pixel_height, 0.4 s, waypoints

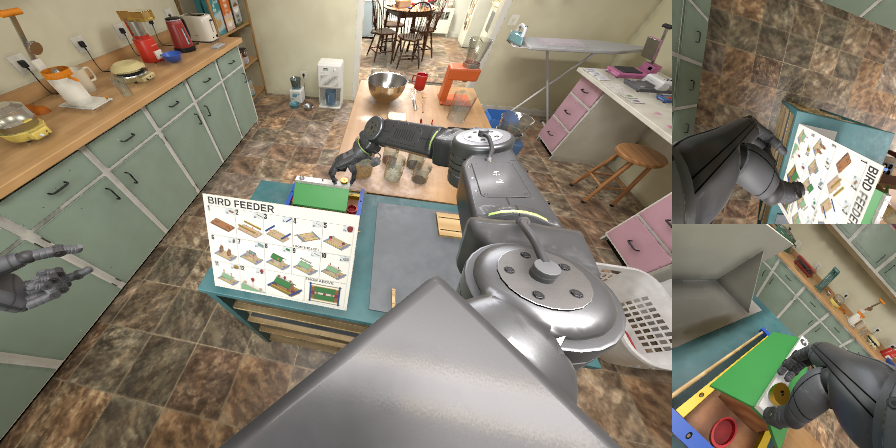R 26 514 588, 0 100 0, -100 0 9, 42, tips 13 12 105, 20 67 106, 6 66 105, -8 34 55, -18 32 50. L -424 329 178, 60 40 69, 32 -91 25, 25, tips 13 -13 105, 13 -66 106, 6 -37 62, -8 -34 56, -18 -33 50. Base. Head -35 52. Camera 684, 0 79 61, 100 0 0

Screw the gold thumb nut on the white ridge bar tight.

R342180171500500500484t500508500i500490500m500491500r500500500l500500500 L077261355500500500501t500500500i500500500m500500500r500500499l500500500 B500500500 E501500
